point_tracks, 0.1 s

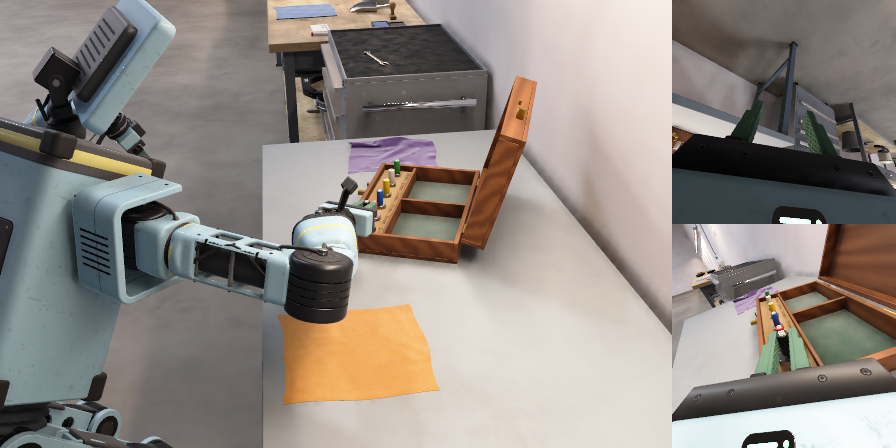R 66 -37 1569, 45 -27 85, 89 18 -42, 14. L -476 -154 1877, 46 63 63, -52 -39 76, 56. Base. Camera 794, -4 -88 -47
0: (340.9, 220.7, 1.467)
1: (358.7, 204.4, 1.576)
2: (373.3, 207.1, 1.562)
10: (119.0, 129.8, 1.802)
11: (144.5, 158.2, 1.907)
12: (154.1, 167.9, 1.848)
base: (0.000, 0.000, 0.000)

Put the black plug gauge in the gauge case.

0: (340.5, 223.0, 1.469)
1: (361.3, 207.1, 1.575)
2: (369.8, 208.7, 1.567)
10: (118.9, 129.8, 1.802)
11: (144.4, 158.2, 1.906)
12: (154.0, 167.9, 1.848)
